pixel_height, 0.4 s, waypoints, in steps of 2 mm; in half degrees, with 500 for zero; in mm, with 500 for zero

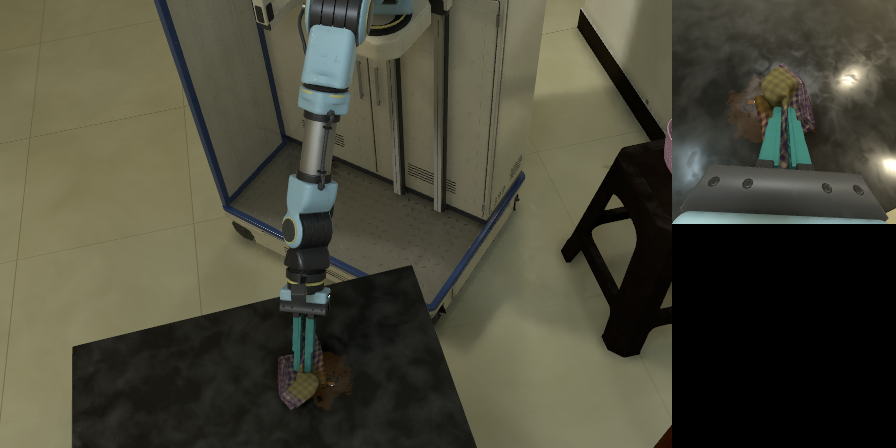R -177 1181 646, -11 76 -64, -98 0 17, 7. Camera 1950, -8 77 63, 99 10 0

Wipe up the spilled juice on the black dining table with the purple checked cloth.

R344363381502500500499
